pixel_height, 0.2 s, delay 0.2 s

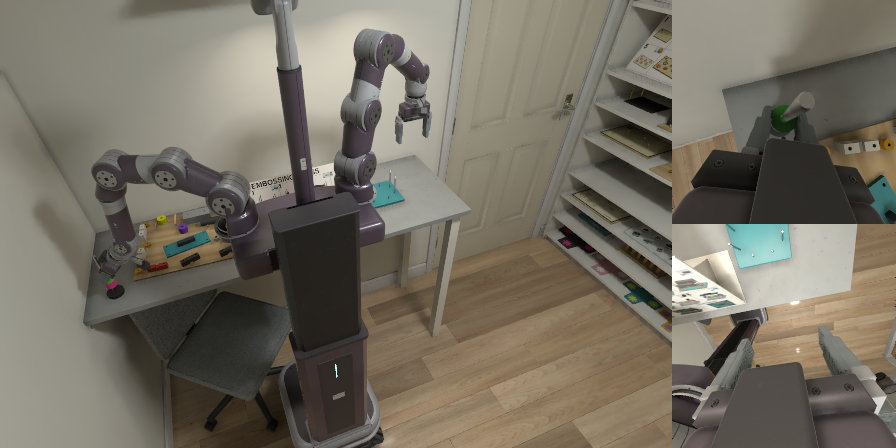R 232 707 1295, 0 100 0, 94 0 34, 94. L -844 1002 953, -64 77 7, 11 0 99, 34. Base. Camera 1094, -3 65 76, 100 5 0

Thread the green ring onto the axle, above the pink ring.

R411135387500500500500 L106275091500500500514 B500500500
